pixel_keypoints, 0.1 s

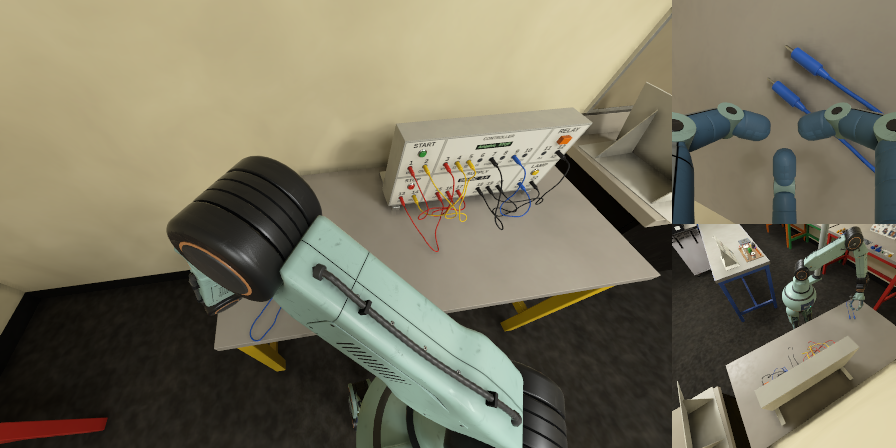R -171 148 755, 26 6 96, -36 93 4, 24, tips 0 -20 133, 17 10 133, -17 10 133. Base. Head -9 54. Camera 762, 0 -58 -81

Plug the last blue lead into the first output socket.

R423577529450559522442582524t500500500i500500500m500500500 B500500500 E501500
